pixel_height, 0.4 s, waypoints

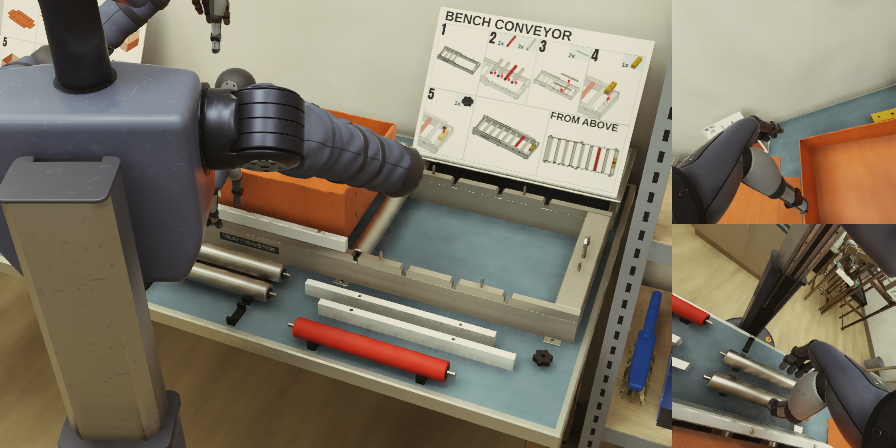R -218 973 1280, 7 99 13, -53 15 -83, 47, tips 15 16 124, 21 78 126, 4 78 125, -13 78 121, -28 80 110. L -236 758 1553, 0 100 0, -3 0 -100, 96, tips 15 12 123, 21 -106 124, 4 -106 125, -13 -107 122, -28 -104 102. Base. Camera 1132, -1 62 79, 100 2 0

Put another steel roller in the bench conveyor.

R203240099507485494499t500500500i500500500m500500500r500500500l500500500 L219032373 B500500500
